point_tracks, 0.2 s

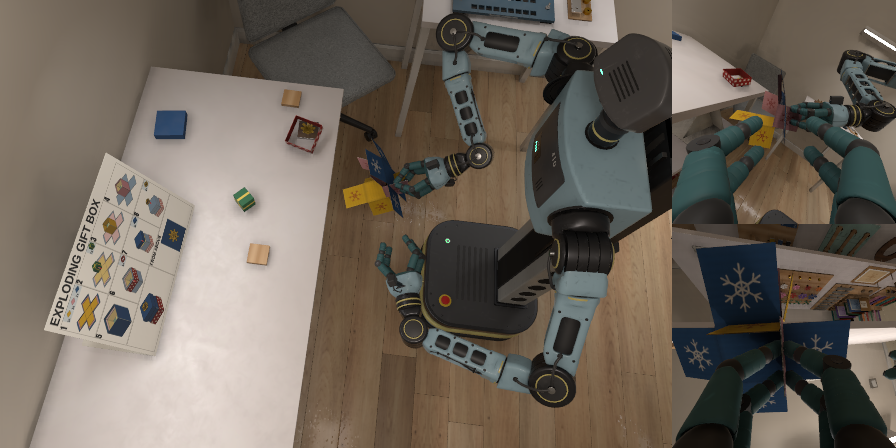R 178 -105 1368, -86 31 41, 12 89 -43, 0, tips 19 -6 130, 19 4 130, -19 6 129, -19 -4 130. L 155 55 1266, -12 -89 43, 86 -31 -40, 44, tips 18 30 131, 19 -30 131, -19 -30 131, -19 30 131. Base. Camera 2118, 2 -37 -93
0: (441.9, 168.7, 1.319)
1: (399.6, 181.2, 1.372)
2: (400.9, 187.5, 1.363)
3: (0.019, -0.006, 0.130)
4: (0.019, 0.004, 0.130)
5: (-0.019, 0.006, 0.129)
6: (-0.019, -0.004, 0.130)
10: (405.2, 290.2, 1.214)
11: (408.2, 241.1, 1.253)
12: (385.1, 248.7, 1.279)
13: (0.018, 0.030, 0.131)
14: (0.019, -0.030, 0.131)
15: (-0.019, -0.030, 0.131)
16: (-0.019, 0.030, 0.131)
base: (0.000, 0.000, 0.000)

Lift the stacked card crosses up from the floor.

0: (444.2, 163.9, 1.293)
1: (401.0, 176.8, 1.346)
2: (402.4, 183.2, 1.337)
3: (0.019, 0.011, 0.121)
4: (0.019, -0.026, 0.108)
5: (-0.019, -0.022, 0.110)
6: (-0.019, 0.024, 0.110)
10: (407.4, 287.5, 1.188)
11: (410.5, 237.4, 1.226)
12: (386.6, 245.3, 1.253)
13: (0.018, 0.031, 0.131)
15: (-0.019, -0.031, 0.131)
16: (-0.019, 0.031, 0.131)
